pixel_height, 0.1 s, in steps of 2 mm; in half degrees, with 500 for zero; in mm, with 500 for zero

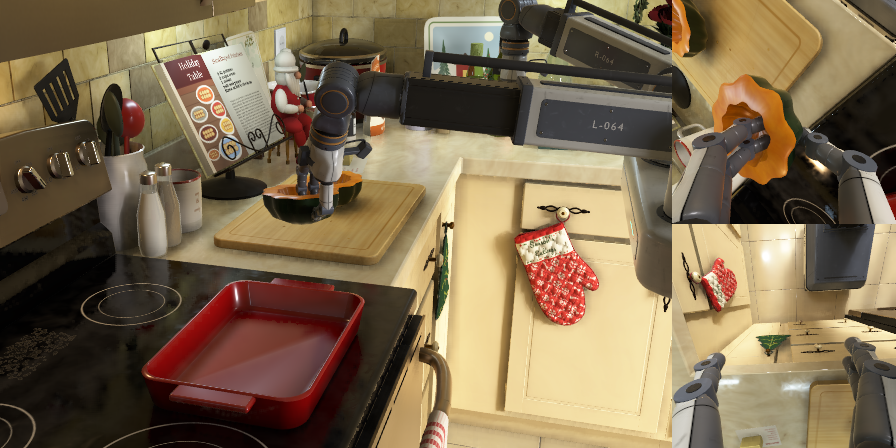R 400 392 1808, 0 100 0, -27 0 -96, 126, tips 0 -75 146, 12 74 147, -12 74 147. L -38 435 1308, -17 89 42, 32 45 -83, 25, tips 0 20 144, 12 -23 146, -12 -20 146. Camera 1477, 0 34 94, 100 0 0

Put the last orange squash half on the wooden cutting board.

R509118543500500500500 L315195521501499500485t500474488i500526490m500523491
